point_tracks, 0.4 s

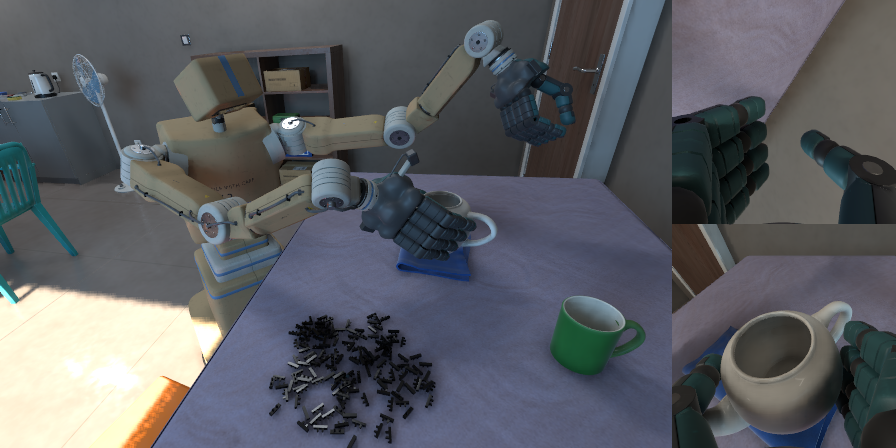R 215 -17 758, 84 20 50, 27 64 -72, 129, tips 0 -80 180, 43 75 184, 14 75 184, -14 75 184, -43 75 184. L 523 -238 829, 64 77 1, 77 -64 2, 37, tips 0 33 181, 43 -30 184, 14 -30 184, -14 -30 184, -43 -30 184. Camera 490, -7 -87 -49
0: (391.5, 202.6, 0.698)
1: (418.1, 195.3, 0.812)
2: (450.5, 238.1, 0.705)
3: (0.000, -0.080, 0.180)
4: (0.043, 0.075, 0.184)
5: (0.014, 0.075, 0.184)
6: (-0.014, 0.075, 0.184)
7: (-0.043, 0.075, 0.184)
10: (521.4, 85.0, 0.828)
11: (562.4, 115.9, 0.830)
12: (544.3, 131.2, 0.829)
13: (0.000, 0.033, 0.181)
14: (0.043, -0.030, 0.184)
15: (0.014, -0.030, 0.184)
16: (-0.014, -0.030, 0.184)
17: (-0.043, -0.030, 0.184)

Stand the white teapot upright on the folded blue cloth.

0: (394.5, 204.6, 0.730)
1: (417.6, 198.0, 0.843)
2: (448.9, 233.8, 0.750)
3: (0.000, -0.062, 0.183)
4: (0.043, 0.066, 0.185)
5: (0.014, 0.066, 0.185)
6: (-0.014, 0.064, 0.186)
7: (-0.043, 0.066, 0.185)
10: (521.4, 84.8, 0.828)
11: (562.4, 115.8, 0.829)
12: (544.3, 131.0, 0.828)
